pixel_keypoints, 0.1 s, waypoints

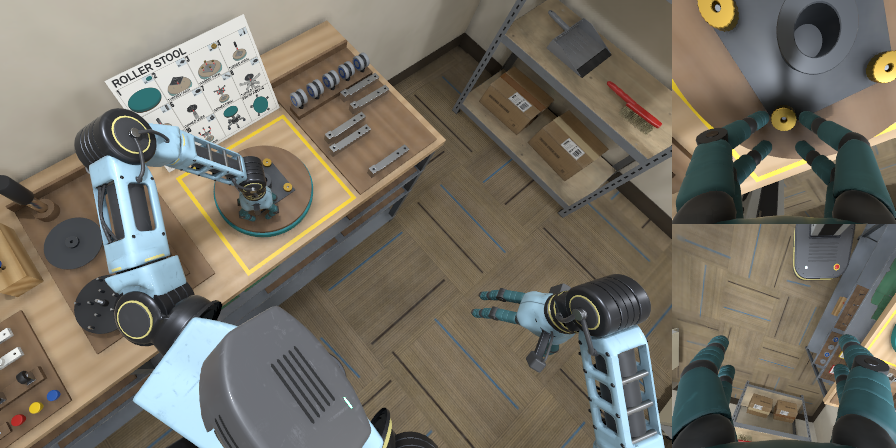R 324 181 684, -9 35 93, -86 -50 11, 112, tips 19 -66 131, 19 66 131, -19 66 131, -19 -66 131. L -219 -37 1078, -9 35 93, 98 -14 15, 30, tips 19 23 131, 19 -23 131, -19 -21 131, -19 21 130. Base. Camera 1861, 9 -35 -93

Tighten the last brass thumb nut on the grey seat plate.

R717634501709675501644618500 L423450503434467508419487497t500500500i500500500m500499500r500501500 B500500500
